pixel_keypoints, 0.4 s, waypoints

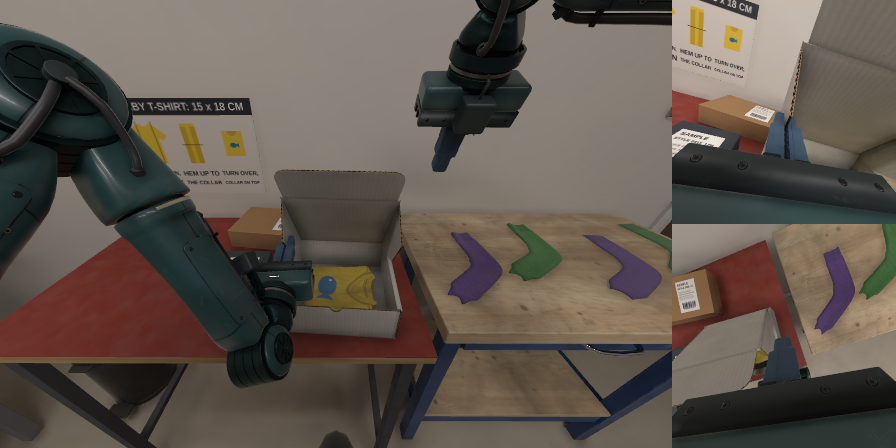R 165 -98 355, 5 58 82, 99 6 -10, 0. L -96 38 443, -2 -59 81, 100 -6 -1, 3. Base. Head 0 32. Camera 429, 0 -85 -52

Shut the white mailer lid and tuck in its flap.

R564263574542398508558399509 L439603501458526501444527501 B500500500 E501501
